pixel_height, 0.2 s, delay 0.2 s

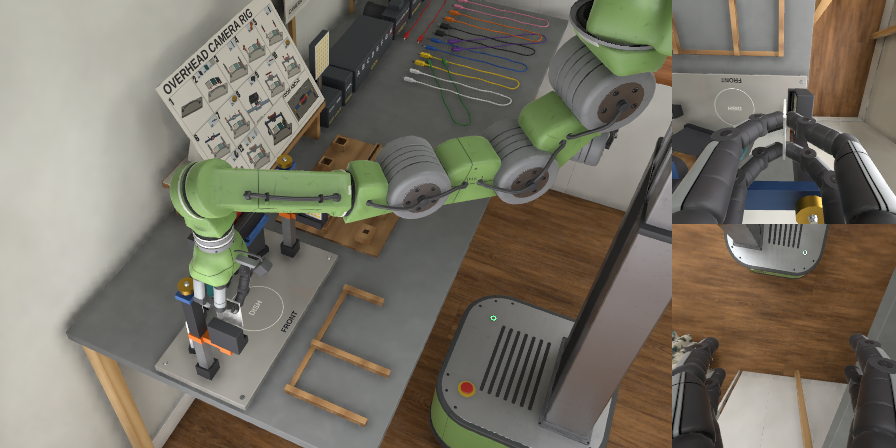R 624 1063 1324, 0 100 0, -96 0 26, 126, tips 18 -74 147, 18 74 147, -18 74 147, -18 -74 147. L -175 897 659, 0 100 0, -43 0 -90, 0, tips 18 7 146, 18 -6 147, -18 -6 146, -18 7 146. Base. Camera 1133, 0 73 68, 100 0 0

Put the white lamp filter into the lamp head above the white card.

R583123070m500500500r500500500 L227305229500499500500t500487493i500520489m500519490r500481490 B500500500
